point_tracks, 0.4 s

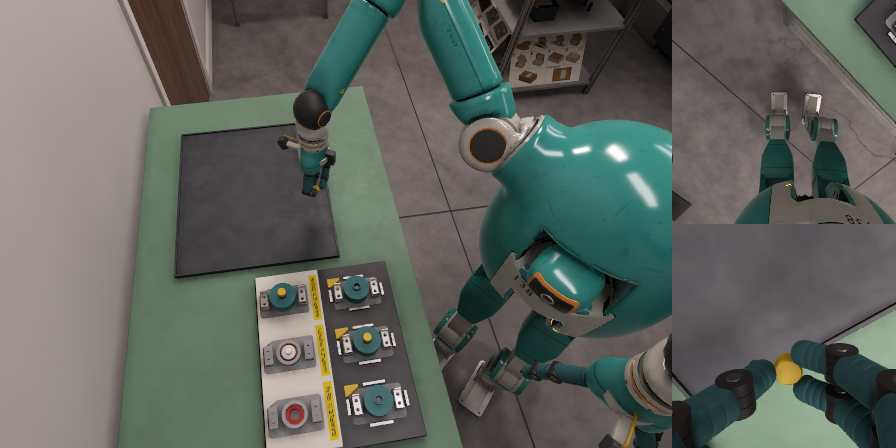R -47 -85 1009, -2 54 84, 35 -78 51, 9, tips 0 -13 145, 12 12 146, -12 13 146. L 321 242 569, 0 53 85, -76 -55 34, 126, tips 0 75 145, 12 -74 147, -12 -74 147. Base. Camera 916, 1 -53 -85
0: (313.1, 150.6, 0.908)
1: (312.1, 190.8, 1.001)
2: (316.8, 181.5, 1.016)
3: (0.000, -0.013, 0.145)
4: (0.012, 0.012, 0.146)
5: (-0.012, 0.013, 0.146)
10: (636.6, 389.6, 0.467)
11: (530.8, 371.8, 0.594)
12: (638.7, 449.8, 0.544)
13: (0.000, 0.075, 0.145)
14: (0.012, -0.074, 0.147)
15: (-0.012, -0.074, 0.147)
base: (0.000, 0.000, 0.000)

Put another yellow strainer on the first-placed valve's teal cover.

0: (328.1, 186.9, 0.858)
1: (325.9, 224.8, 0.952)
2: (329.2, 217.8, 0.963)
3: (0.000, -0.011, 0.144)
4: (0.012, 0.010, 0.145)
5: (-0.012, 0.012, 0.146)
10: (636.6, 389.6, 0.468)
11: (530.8, 371.8, 0.594)
12: (638.6, 449.9, 0.544)
